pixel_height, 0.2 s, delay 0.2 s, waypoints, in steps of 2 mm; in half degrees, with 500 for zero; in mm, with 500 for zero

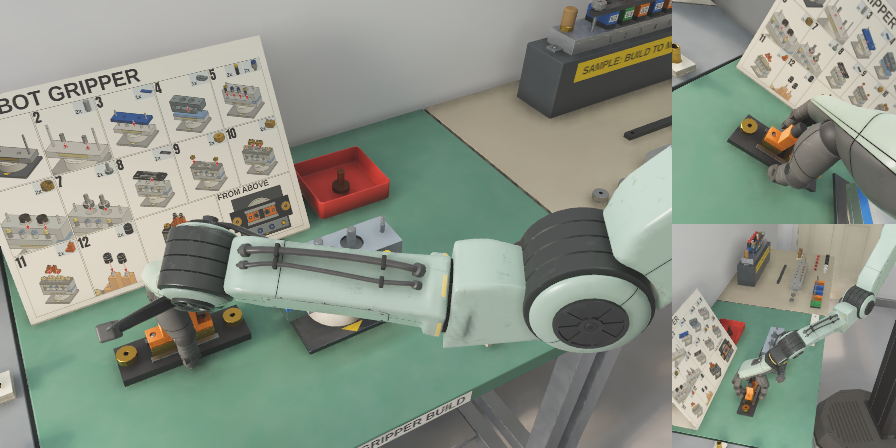R -204 656 532, -1 100 0, -45 0 89, 50, tips 19 21 149, 31 89 150, 8 89 149, -13 49 72. Camera 1524, 0 66 75, 100 1 0

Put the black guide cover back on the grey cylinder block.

R181333437500500499486t503538490i498480496m499481494r500502496
